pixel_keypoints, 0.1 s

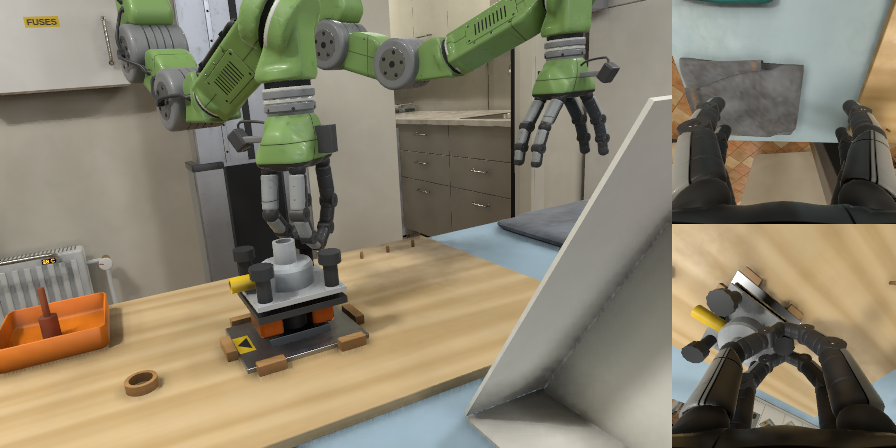R -38 17 610, 9 96 25, 43 -26 86, 0, tips 19 -4 145, 18 5 146, -18 5 145, -18 -4 146. L 376 -119 833, 9 96 25, -91 18 -38, 126, tips 18 74 147, 18 -74 147, -18 -74 147, -18 74 147. Base. Camera 280, -9 -96 -25

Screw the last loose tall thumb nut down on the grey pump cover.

R458373500460524503477517497t500533476i500454460m500455461r500544460 L725281500690401500754384500
